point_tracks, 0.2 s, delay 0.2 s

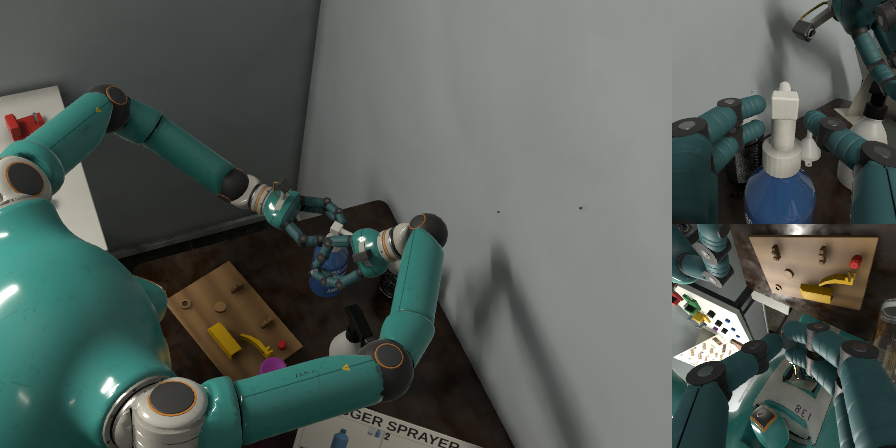R -27 84 1624, -80 29 53, 33 94 -1, 0, tips 0 -9 145, 12 8 146, -12 8 147. L -5 15 1718, 89 40 -22, -45 71 -54, 31, tips 0 25 146, 12 -23 147, -12 -24 147. Base. Camera 2300, 11 -56 -82
0: (372.6, 250.3, 1.560)
1: (318.8, 262.3, 1.624)
2: (322.3, 272.4, 1.623)
3: (0.000, -0.009, 0.145)
4: (0.012, 0.008, 0.146)
5: (-0.012, 0.008, 0.147)
10: (279.9, 206.5, 1.744)
11: (326.5, 239.6, 1.704)
12: (338.1, 221.3, 1.732)
13: (0.000, 0.025, 0.146)
14: (0.012, -0.023, 0.147)
15: (-0.012, -0.024, 0.147)
base: (0.000, 0.000, 0.000)

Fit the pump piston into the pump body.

0: (372.6, 250.3, 1.560)
1: (318.8, 262.3, 1.624)
2: (322.3, 272.3, 1.623)
3: (0.000, -0.005, 0.143)
4: (0.012, 0.004, 0.145)
5: (-0.012, 0.004, 0.145)
10: (279.9, 206.5, 1.744)
11: (329.6, 234.6, 1.711)
12: (334.9, 226.2, 1.724)
13: (0.000, 0.016, 0.146)
14: (0.012, -0.014, 0.147)
15: (-0.012, -0.015, 0.147)
